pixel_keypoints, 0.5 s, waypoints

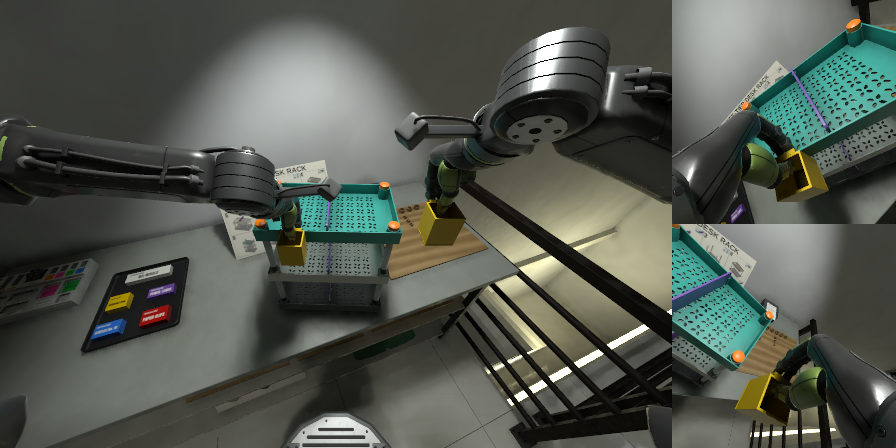R 182 -38 396, 13 72 68, 0 -69 73, 5, tips 16 36 124, 24 55 126, 6 56 126, -10 43 56, -22 42 51. L -92 14 480, 2 70 71, 3 71 -70, 5, tips 14 -35 124, 24 -54 125, 6 -55 125, -10 -43 56, -22 -42 51. Base. Head 0 43. Camera 688, 0 -73 -68

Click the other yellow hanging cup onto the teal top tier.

R616366506603471509599461499t503517494i498490496m500494497r500500500l501500500 L445434491456509497456500487t502485495i498507497m500506497r500500500l500500500 B500500500 E501500
